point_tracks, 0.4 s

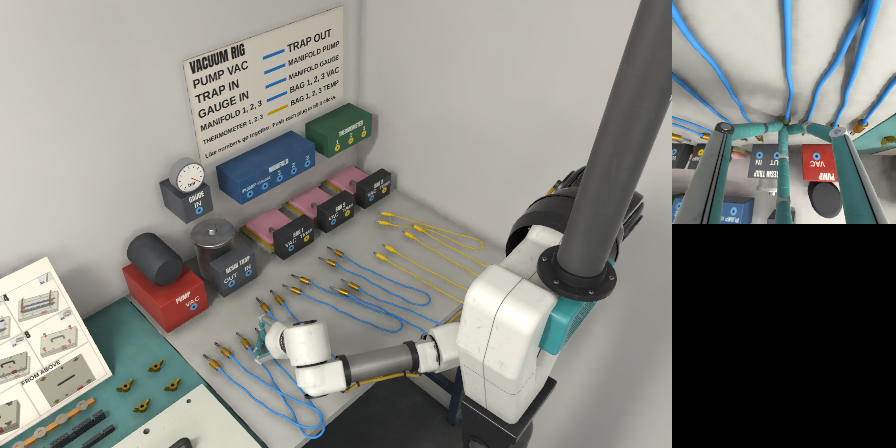R -168 268 1363, -40 16 90, -92 -10 -39, 0, tips 0 -8 196, 1 7 196, -1 -1 194. Base. Camera 1101, 0 -77 -64
0: (278.9, 338.8, 1.255)
1: (267.0, 337.9, 1.367)
2: (258.8, 337.7, 1.359)
3: (0.000, -0.008, 0.196)
4: (0.001, 0.007, 0.196)
5: (-0.001, -0.001, 0.194)
base: (0.000, 0.000, 0.000)

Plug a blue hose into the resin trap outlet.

0: (279.1, 339.2, 1.256)
1: (267.3, 338.4, 1.369)
2: (259.0, 338.2, 1.361)
3: (0.000, -0.006, 0.197)
4: (0.001, 0.001, 0.196)
5: (-0.001, 0.001, 0.196)
